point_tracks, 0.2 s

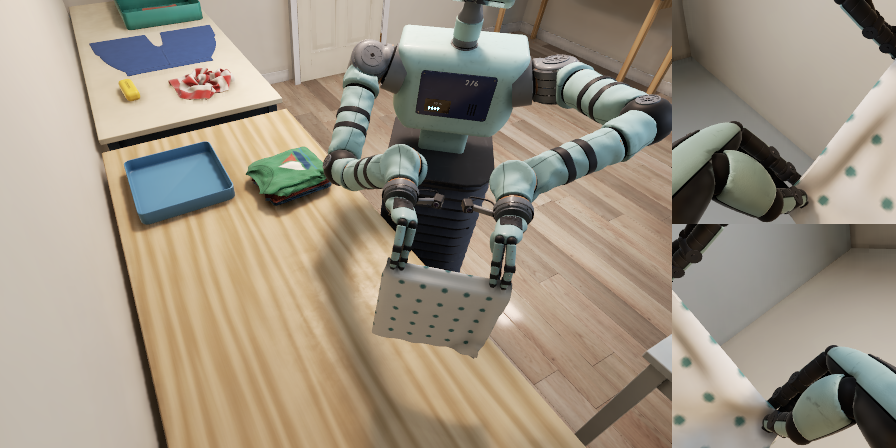R 105 65 701, -18 98 -2, -5 -3 -100, 0, tips 11 29 105, 18 41 105, 3 43 105. L 259 92 677, -18 98 -2, 26 7 96, 1, tips 13 -29 105, 18 -42 105, 2 -41 105. Base. Camera 851, 1 -72 -69
0: (410.3, 190.9, 0.703)
1: (397.4, 261.4, 0.711)
2: (398.5, 262.2, 0.691)
3: (0.011, 0.029, 0.105)
4: (0.018, 0.041, 0.105)
5: (0.003, 0.043, 0.105)
10: (508.5, 206.5, 0.680)
11: (495.3, 279.5, 0.687)
12: (496.6, 280.3, 0.668)
13: (0.013, -0.029, 0.105)
14: (0.018, -0.042, 0.105)
15: (0.002, -0.041, 0.105)
base: (0.000, 0.000, 0.000)

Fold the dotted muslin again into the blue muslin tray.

0: (410.7, 191.1, 0.703)
1: (397.7, 261.6, 0.711)
2: (398.9, 262.4, 0.691)
3: (0.015, 0.053, 0.095)
4: (0.016, 0.027, 0.099)
5: (0.004, 0.036, 0.102)
10: (509.1, 206.8, 0.680)
11: (495.9, 279.8, 0.687)
12: (497.2, 280.6, 0.668)
13: (0.015, -0.052, 0.095)
14: (0.016, -0.027, 0.098)
15: (0.004, -0.034, 0.102)
base: (-0.001, -0.002, -0.004)
